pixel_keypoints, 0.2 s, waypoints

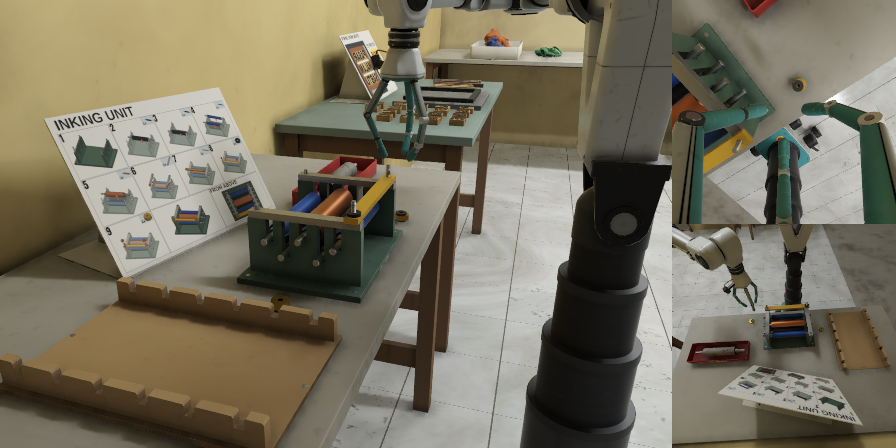R 128 -144 1166, 0 93 36, 100 -4 9, 48, tips 0 -31 200, 27 16 200, -26 15 200. Camera 457, 0 -93 -37

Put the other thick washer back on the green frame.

R566328530551415529579413530t500505499i496497499m504498499
